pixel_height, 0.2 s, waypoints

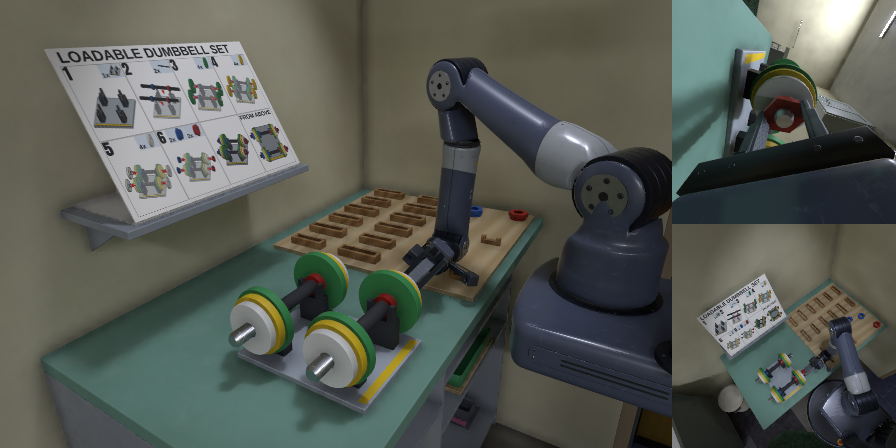R 112 432 763, -56 0 -83, 48 -82 -32, 46. Base. Camera 517, -1 37 93, 100 3 0

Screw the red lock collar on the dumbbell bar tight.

R404285085484501474490 B500500500
